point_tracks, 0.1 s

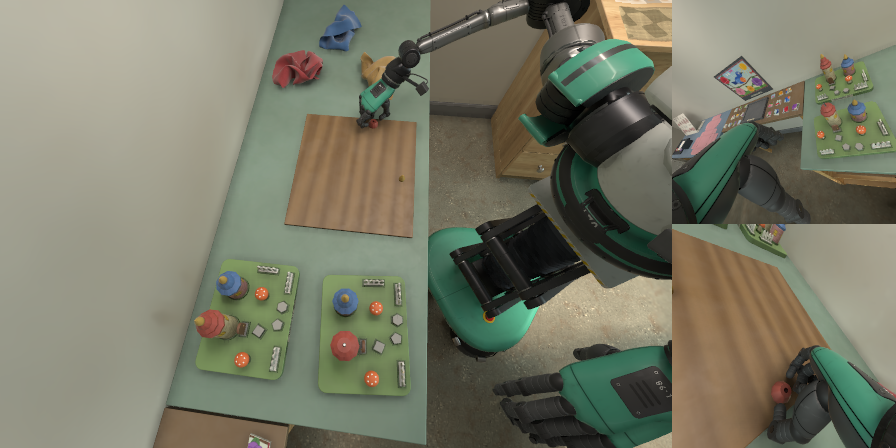R 119 -322 977, 4 39 92, -88 45 -15, 24, tips 16 20 106, 16 74 108, 6 44 74, -10 40 66, -21 39 60. L 262 190 384, 3 38 92, 92 -38 12, 96, tips 15 12 123, 21 -106 124, 4 -106 125, -13 -107 122, -28 -104 102. Base. Camera 797, -3 -38 -92
0: (375.3, 93.4, 0.867)
1: (378.1, 119.8, 0.981)
2: (366.2, 125.3, 0.974)
3: (0.016, 0.020, 0.106)
4: (0.016, 0.074, 0.108)
5: (0.006, 0.044, 0.074)
6: (-0.010, 0.040, 0.066)
7: (-0.021, 0.039, 0.060)
10: (623.2, 383.3, 0.273)
11: (581.2, 354.0, 0.391)
12: (504.2, 394.3, 0.377)
13: (0.015, 0.012, 0.123)
14: (0.021, -0.106, 0.124)
15: (0.004, -0.106, 0.125)
16: (-0.013, -0.107, 0.122)
17: (-0.028, -0.104, 0.102)
base: (0.000, 0.000, 0.000)

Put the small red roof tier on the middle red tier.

0: (375.0, 95.7, 0.876)
1: (377.2, 121.8, 0.989)
2: (366.5, 126.7, 0.983)
3: (0.017, 0.023, 0.107)
4: (0.017, 0.070, 0.108)
7: (-0.021, 0.040, 0.059)
10: (623.1, 383.7, 0.273)
11: (581.1, 354.2, 0.391)
12: (504.1, 394.5, 0.377)
